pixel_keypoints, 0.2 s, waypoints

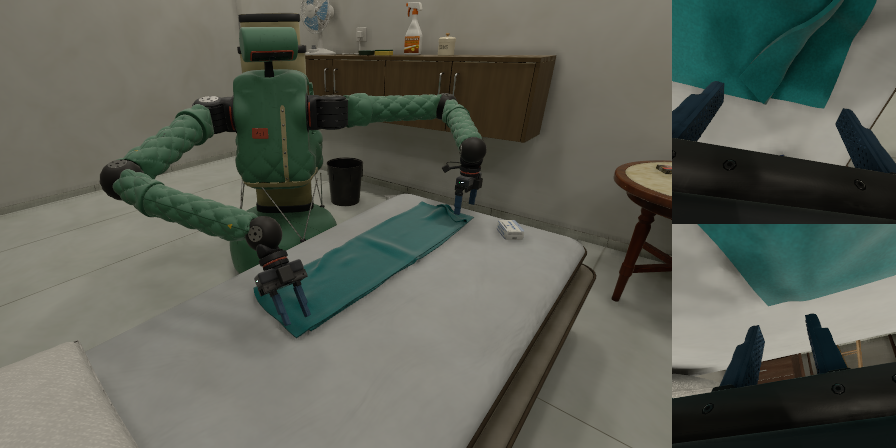R -92 213 859, 39 90 -17, 82 -26 50, 42. L 474 -66 1364, 2 90 44, 67 -33 66, 110. Camera 614, -2 -90 -44

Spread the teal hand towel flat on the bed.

R441566503 L631428501
